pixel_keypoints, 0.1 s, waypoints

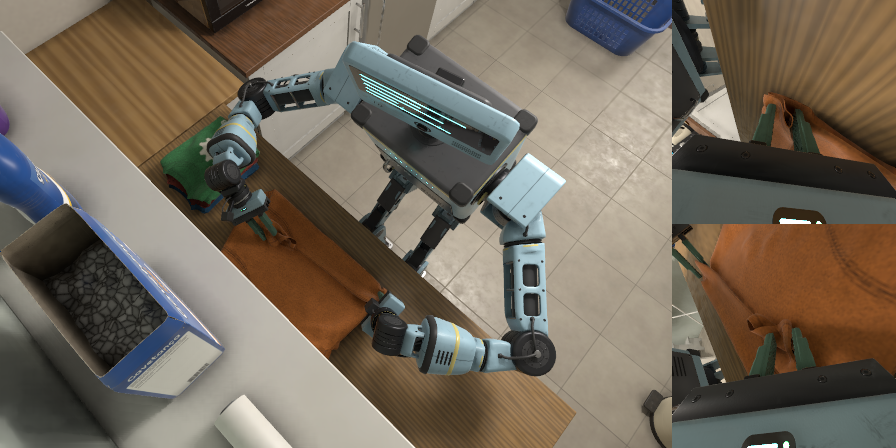R -192 26 1287, 50 73 47, -87 39 31, 24. L 111 206 1226, -4 -21 98, -63 76 14, 24. Base. Camera 2134, 2 -39 -92

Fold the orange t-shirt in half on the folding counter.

R407464499438508499425517499 L546640499534624499546603498 B500500500
